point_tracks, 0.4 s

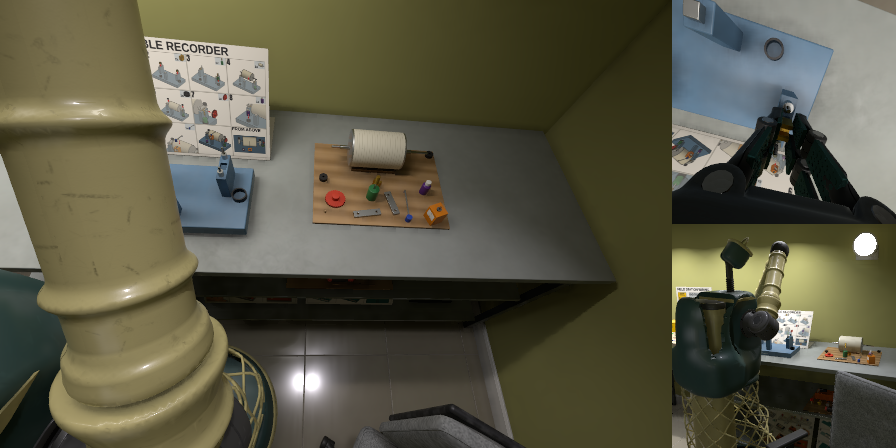R -522 -172 723, -11 50 86, -99 -4 -11, 15. Base. Camera 752, 11 -50 -86
0: (81.5, 107.3, 0.620)
1: (119.9, 149.8, 0.725)
2: (103.8, 148.8, 0.722)
base: (0.000, 0.000, 0.000)

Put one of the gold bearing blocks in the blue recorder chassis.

0: (82.7, 107.4, 0.621)
1: (117.5, 149.6, 0.725)
2: (108.2, 149.1, 0.723)
